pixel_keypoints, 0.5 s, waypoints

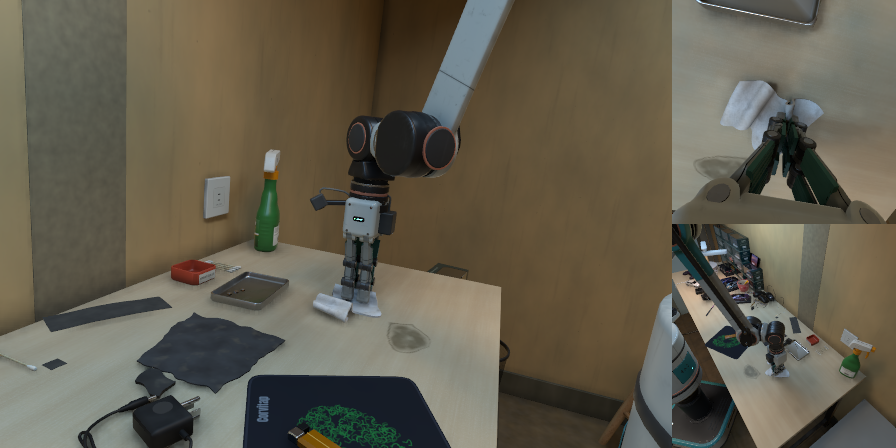R 37 111 779, -11 97 21, 34 -17 93, 4. Camera 296, 10 -97 -21

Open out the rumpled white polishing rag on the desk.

R540438515529542518532539511
